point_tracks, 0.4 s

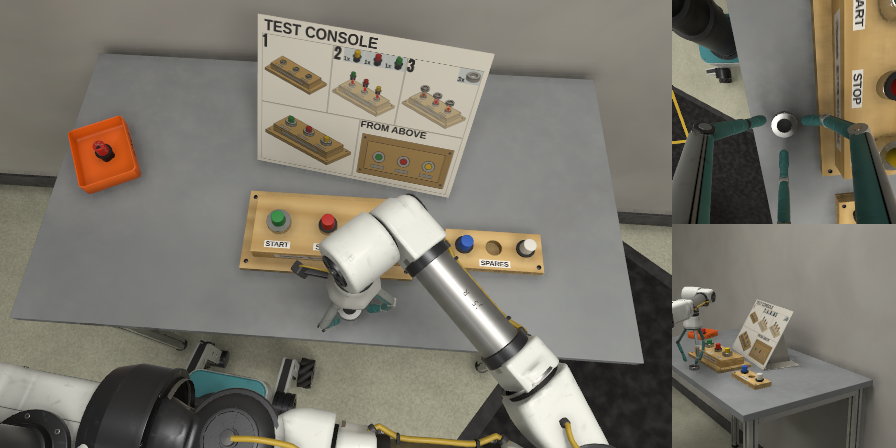R 26 147 830, 0 38 93, 66 -69 28, 62, tips 0 -37 199, 32 19 200, -32 19 199. Base. Camera 871, 0 -38 -93
0: (351.2, 287.1, 0.719)
1: (334.4, 320.0, 0.819)
2: (363.4, 286.9, 0.842)
3: (0.000, -0.037, 0.199)
4: (0.032, 0.019, 0.200)
5: (-0.032, 0.019, 0.199)
base: (0.000, 0.000, 0.000)

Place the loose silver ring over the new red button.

0: (351.1, 288.2, 0.726)
1: (334.5, 320.8, 0.825)
2: (363.1, 287.8, 0.848)
